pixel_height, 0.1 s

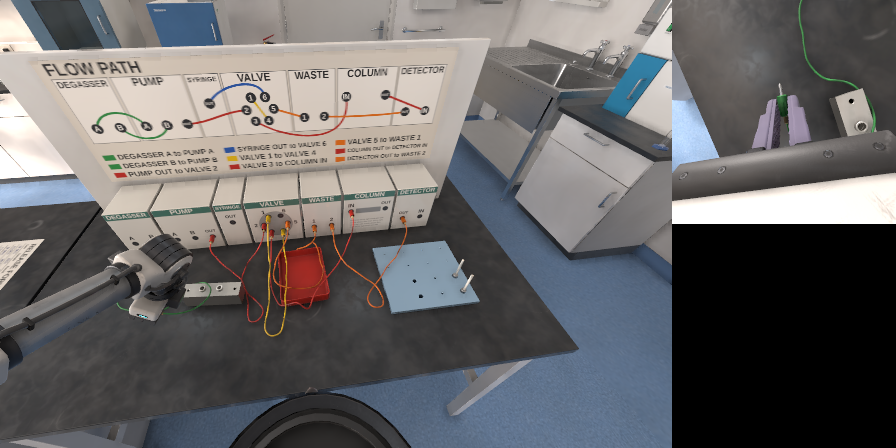R -400 553 297, -50 87 3, 8 0 100, 11. Base. Head -8 44. Camera 660, 0 69 72, 100 0 0

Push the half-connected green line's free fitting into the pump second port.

R158298114501519500489
